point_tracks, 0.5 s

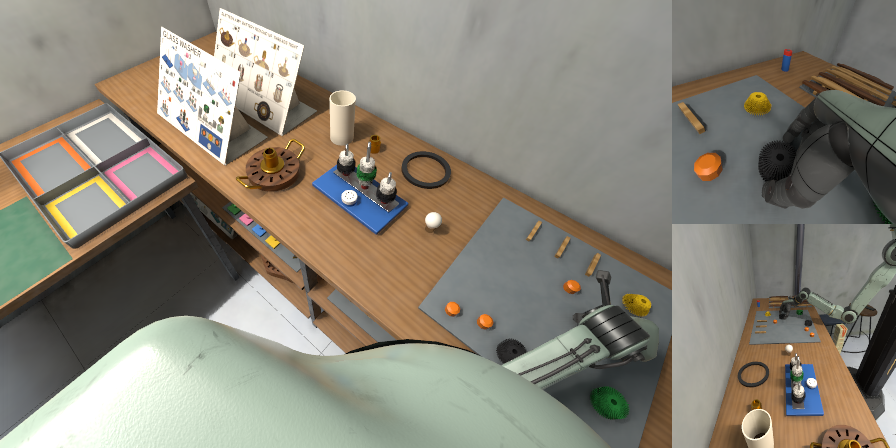R 608 230 729, 12 18 98, 96 23 -16, 41, tips 19 16 149, 20 99 150, 8 52 89, -13 48 79. Base. Camera 767, 0 -57 -82
0: (641.3, 330.4, 0.612)
1: (584.1, 318.7, 0.734)
2: (612.9, 326.2, 0.724)
3: (0.019, 0.016, 0.149)
4: (0.020, 0.099, 0.150)
5: (0.008, 0.052, 0.089)
6: (-0.013, 0.048, 0.079)
base: (0.000, 0.000, 0.000)

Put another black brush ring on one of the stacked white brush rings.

0: (640.6, 330.5, 0.613)
1: (586.3, 319.6, 0.734)
2: (609.6, 325.6, 0.726)
3: (0.020, 0.022, 0.149)
4: (0.020, 0.089, 0.150)
5: (0.008, 0.052, 0.090)
6: (-0.013, 0.048, 0.081)
